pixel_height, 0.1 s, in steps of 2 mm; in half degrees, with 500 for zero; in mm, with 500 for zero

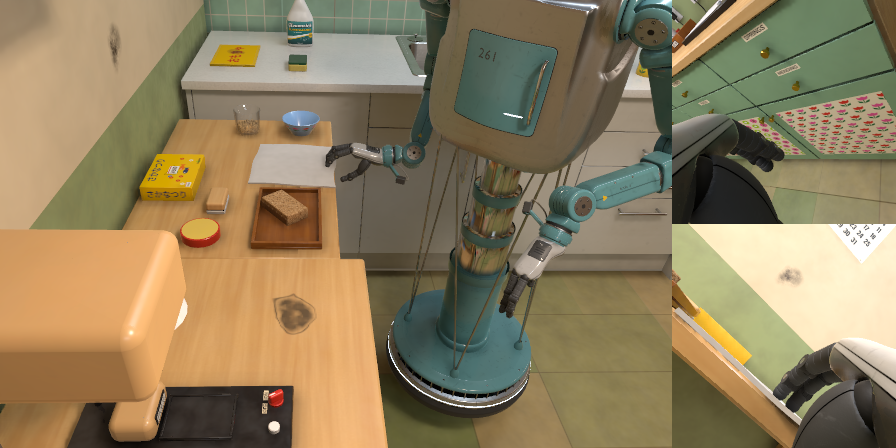R 28 731 1309, -75 66 3, -66 -75 1, 52, tips 15 15 124, 24 82 125, 6 82 125. L 416 746 813, 0 100 0, 68 0 73, 96, tips 15 12 123, 21 -106 124, 4 -106 125. Camera 1519, 2 58 82, 100 -3 0

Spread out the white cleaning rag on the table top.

R336170393500500499494t501505500i500498500m500497500 L518294387
